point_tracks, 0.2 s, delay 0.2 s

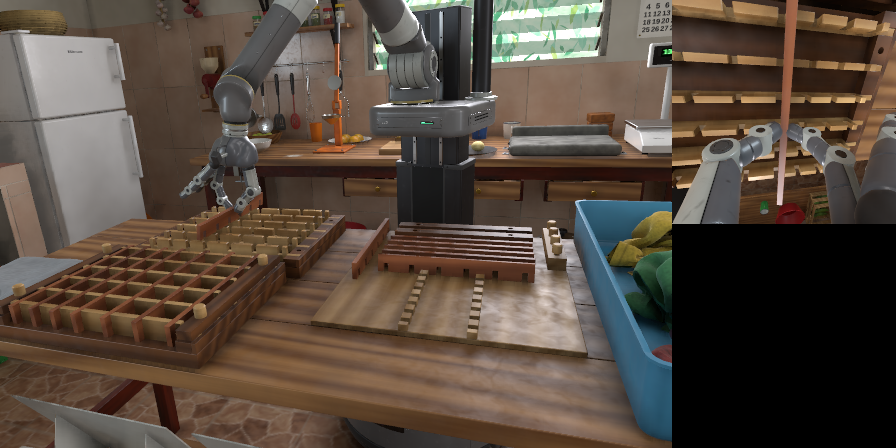R -255 -49 1211, -9 93 35, -94 -19 27, 3, tips 0 -14 175, 30 124 158, 0 12 178, -30 124 157. Base. Camera 418, -6 -95 -30
0: (233.8, 156.4, 1.169)
1: (237.0, 204.3, 1.208)
2: (228.7, 202.6, 1.215)
3: (0.000, -0.014, 0.175)
4: (0.030, 0.124, 0.158)
5: (0.000, 0.012, 0.178)
6: (-0.030, 0.124, 0.157)
base: (0.000, 0.000, 0.000)

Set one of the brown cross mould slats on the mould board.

0: (232.6, 160.2, 1.167)
1: (235.6, 208.0, 1.206)
2: (228.5, 206.6, 1.212)
3: (0.000, 0.007, 0.164)
4: (0.030, 0.127, 0.155)
5: (0.000, -0.023, 0.158)
6: (-0.030, 0.125, 0.157)
